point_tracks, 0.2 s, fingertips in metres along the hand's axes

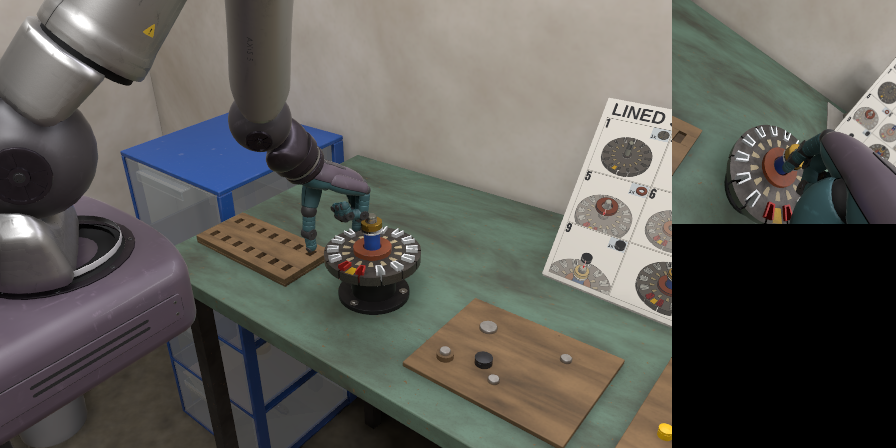R 0 11 919, 6 87 48, 79 -34 52, 48, tips 15 1 125, 15 85 126, 6 44 74, -10 40 66, -21 39 59. Base. Camera 592, -6 -87 -48
0: (330.2, 155.6, 0.861)
1: (316.8, 238.6, 0.901)
2: (353.0, 222.7, 0.936)
3 thumb: (0.015, 0.001, 0.125)
4 index: (0.015, 0.085, 0.126)
5 middle: (0.006, 0.044, 0.074)
6 ring: (-0.010, 0.040, 0.066)
7 little: (-0.021, 0.039, 0.059)
base: (0.000, 0.000, 0.000)

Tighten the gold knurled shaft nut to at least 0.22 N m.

0: (337.2, 150.6, 0.877)
1: (323.2, 232.6, 0.917)
2: (359.3, 216.9, 0.953)
4 index: (0.016, 0.090, 0.125)
6 ring: (-0.010, 0.040, 0.065)
